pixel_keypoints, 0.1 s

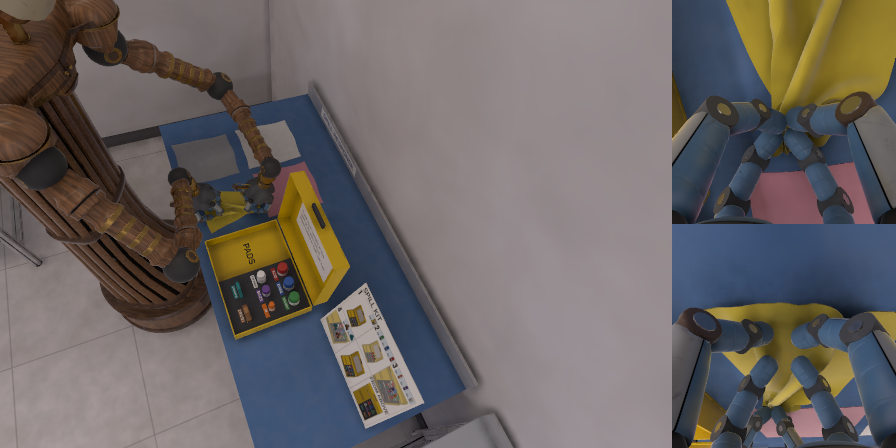R -532 -57 1753, 19 40 90, 45 -85 29, 31, tips 0 -27 176, 23 0 174, 0 24 174, -23 0 175. L -369 -74 1781, -41 51 76, -79 -62 -1, 9, tips 0 16 173, 11 1 170, 2 -13 172, -13 1 172. Base. Camera 2392, 11 -49 -86

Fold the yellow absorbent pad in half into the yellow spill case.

R365460500376484501380474499t500500500i501500500m500500500r499500500 L423451500415472500418476500t500497498i497499499m498507496r506499497 B500500500
